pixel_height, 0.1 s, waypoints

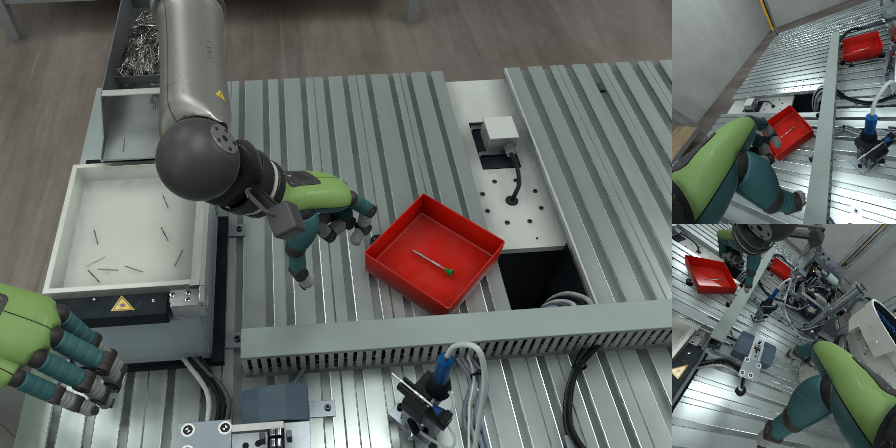R -257 536 265, 0 100 0, 99 0 -12, 96, tips 15 -12 123, 21 106 124, 4 106 125, -13 107 122, -28 104 102. L 0 594 425, 16 97 -16, -77 2 -64, 42, tips 15 -5 124, 16 -79 113, 6 -44 75, -10 -40 66, -21 -39 60. Camera 806, 0 78 62, 100 0 0

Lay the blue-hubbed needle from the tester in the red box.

R051363270 L352314165496489499483t501487483i502513495m499501501r500500500l500500500
